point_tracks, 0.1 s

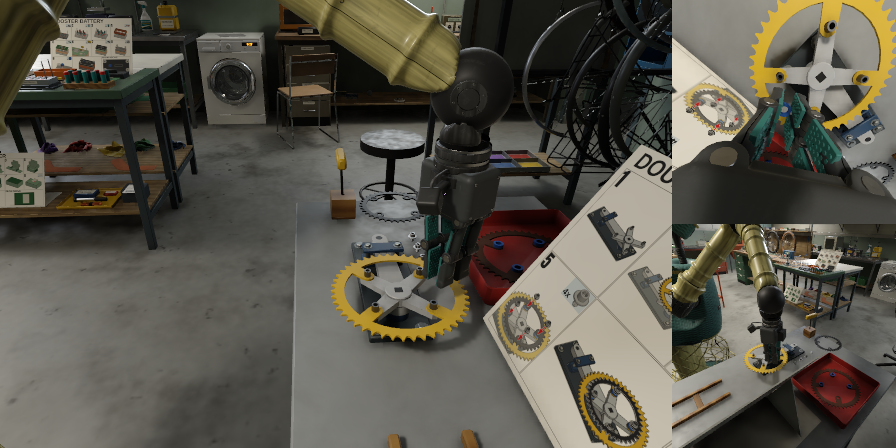R 148 56 584, 1 87 49, -55 -40 73, 13. Base. Camera 1312, 0 -87 -48
0: (456.9, 183.2, 0.525)
1: (454.7, 271.0, 0.572)
2: (436.4, 259.3, 0.596)
base: (0.000, 0.000, 0.000)

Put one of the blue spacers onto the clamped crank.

0: (447.5, 199.6, 0.507)
1: (444.8, 289.3, 0.553)
2: (426.9, 276.8, 0.576)
